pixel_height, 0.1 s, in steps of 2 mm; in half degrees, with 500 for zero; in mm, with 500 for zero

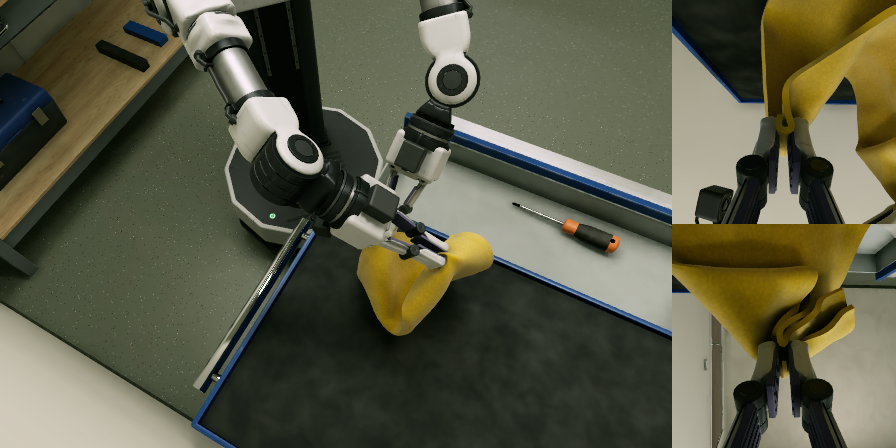R 92 608 288, 80 55 -25, 30 0 95, 6. L 39 667 363, -41 66 -63, 84 0 -55, 5. Camera 1766, -5 88 48, 100 5 0

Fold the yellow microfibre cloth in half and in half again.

R426256581501505501501 L381233547499500501499
